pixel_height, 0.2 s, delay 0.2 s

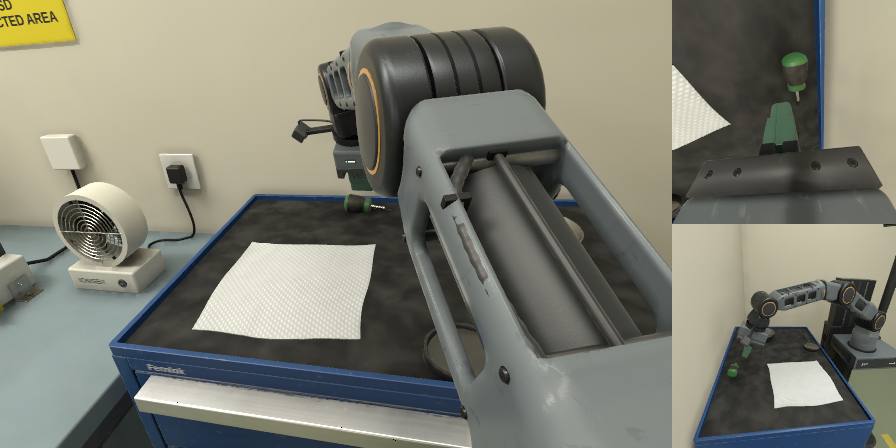R 26 263 654, 9 94 33, 24 -34 91, 0. Camera 343, -4 46 89, 100 8 0

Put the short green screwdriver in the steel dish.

R350184065518511495549
